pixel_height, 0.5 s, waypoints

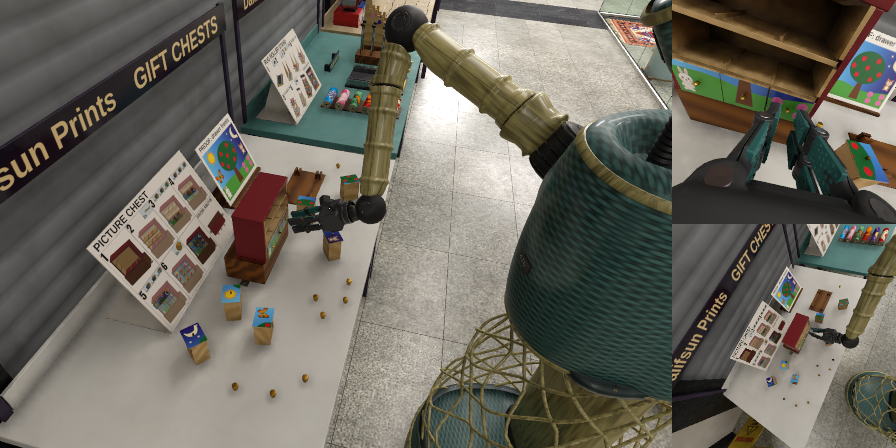R -66 878 1000, -88 43 20, 22 0 98, 20. Base. Camera 987, 3 66 75, 100 -5 0

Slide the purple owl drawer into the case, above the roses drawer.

R320219136497483471539 B500500500
